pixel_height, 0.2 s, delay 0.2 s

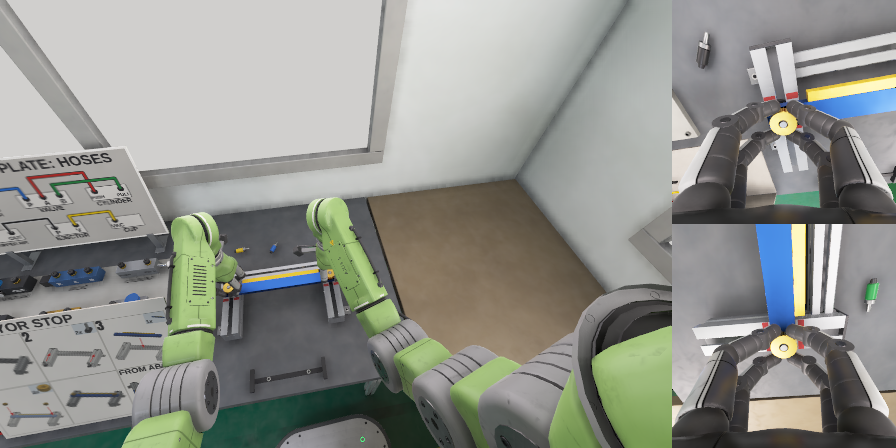R -17 743 417, 0 100 1, -11 -1 99, 5, tips 19 -10 146, 18 10 146, -18 11 146, -18 -10 146. L -296 745 370, 0 100 0, 100 0 -4, 6, tips 19 10 146, 18 -12 146, -18 -11 146, -18 9 146. Base. Camera 816, 0 78 62, 100 0 0

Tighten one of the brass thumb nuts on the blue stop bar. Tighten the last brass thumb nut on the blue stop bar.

R329271073500540500499t499500500i500500500m500499500r500501500 L228287071500540500494t500499499i501504498m500500499r500497498 B500500500
